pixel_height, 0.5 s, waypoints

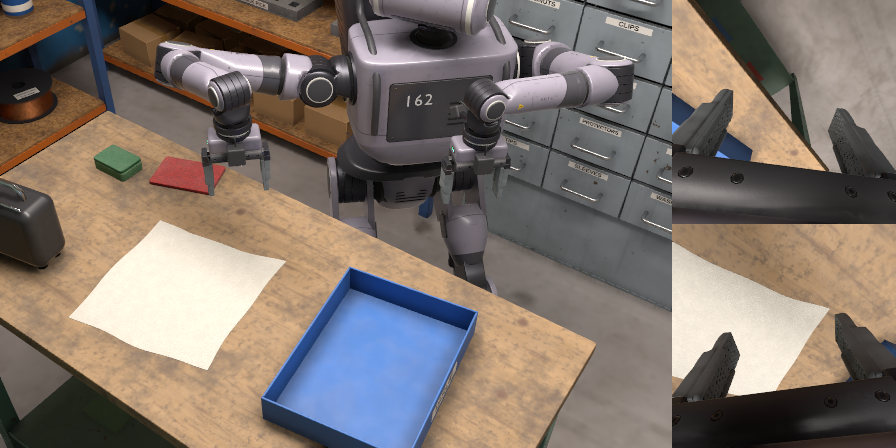R -179 971 1182, 0 100 0, 98 0 17, 94. L 269 978 1172, 0 100 0, 98 0 17, 94. Camera 1146, 1 67 74, 100 -1 0

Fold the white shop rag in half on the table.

R238193151 L469200144
